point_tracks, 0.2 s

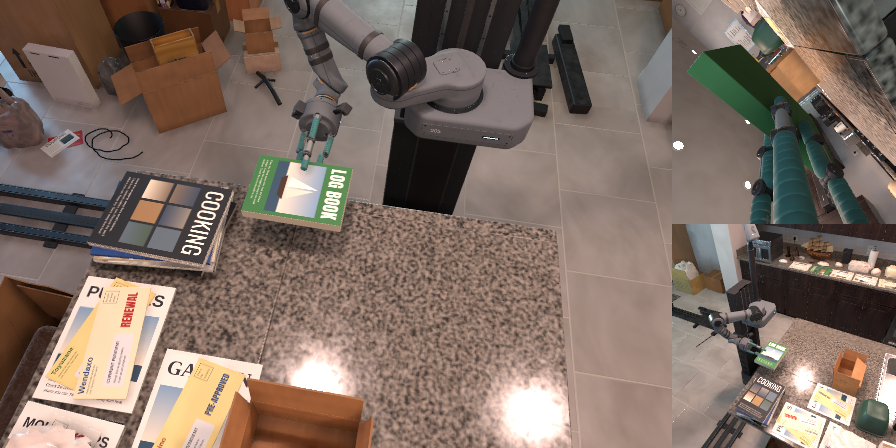R -71 -122 1164, -19 83 -52, 0 53 85, 37. Base. Camera 1933, 0 -54 -84
0: (315.4, 132.7, 1.227)
1: (303.8, 163.0, 1.140)
2: (305.1, 178.1, 1.188)
base: (0.000, 0.000, 0.000)

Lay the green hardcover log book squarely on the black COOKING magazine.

0: (315.4, 132.8, 1.226)
1: (304.3, 167.5, 1.154)
2: (304.8, 173.0, 1.171)
base: (0.000, 0.000, -0.001)
